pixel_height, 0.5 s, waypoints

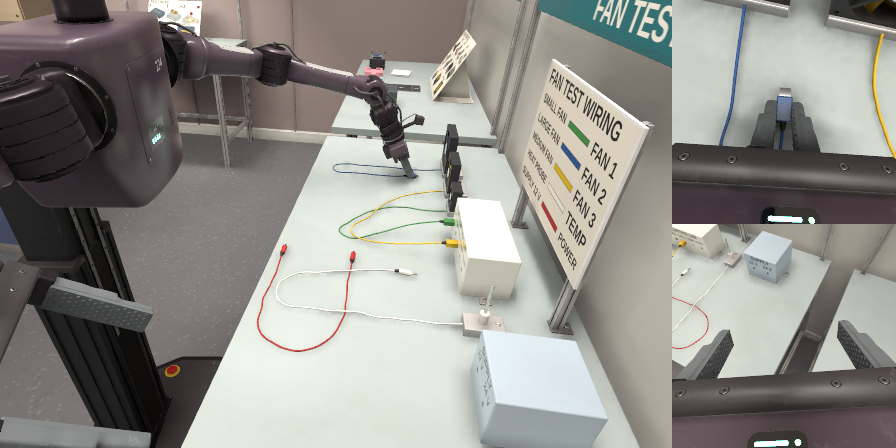R -138 246 185, 77 59 24, 35 -8 -93, 110. L 242 570 1174, 46 89 -2, -5 0 -100, 15. Base. Camera 587, 1 55 84, 100 -2 0

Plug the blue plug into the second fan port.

R128371341 L411160063500500500485 B500500500
